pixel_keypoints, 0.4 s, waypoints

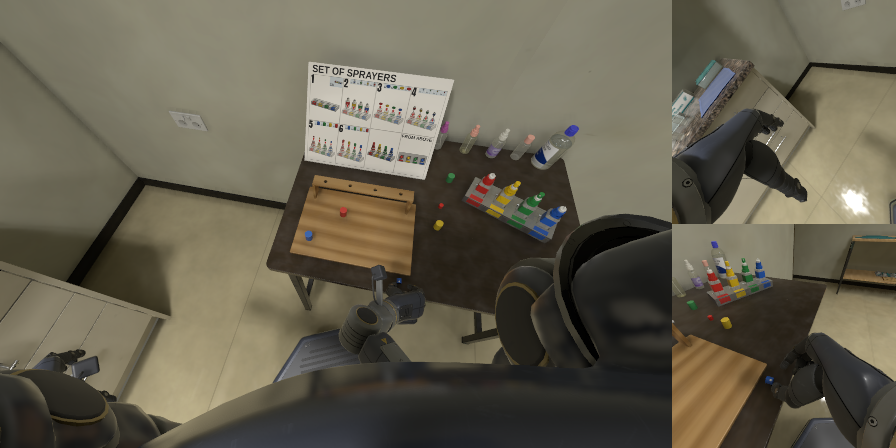R 172 163 707, 6 -14 99, 99 9 -5, 13, tips 15 27 124, 15 67 125, 6 44 74, -10 40 66, -21 39 60. L -452 285 504, 0 47 88, 79 54 -29, 96, tips 15 12 123, 21 -106 124, 4 -106 125, -13 -107 122, -28 -104 102. Base. Camera 743, 0 -47 -88

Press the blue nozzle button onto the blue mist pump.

R572613550555585542570588542t500500500i500500500m500500500r500500501l500500500 L192730500 B500500500
